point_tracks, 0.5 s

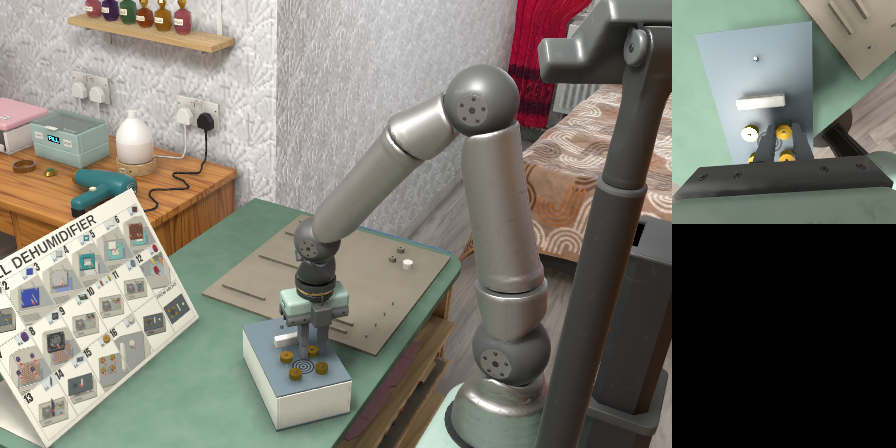R -42 220 1320, -5 88 48, 93 -13 35, 22. Base. Camera 921, 5 -88 -47
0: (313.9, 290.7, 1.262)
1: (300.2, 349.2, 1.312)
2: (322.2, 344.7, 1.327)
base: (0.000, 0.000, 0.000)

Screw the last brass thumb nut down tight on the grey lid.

0: (314.0, 290.4, 1.263)
1: (304.7, 343.1, 1.328)
2: (318.7, 350.8, 1.311)
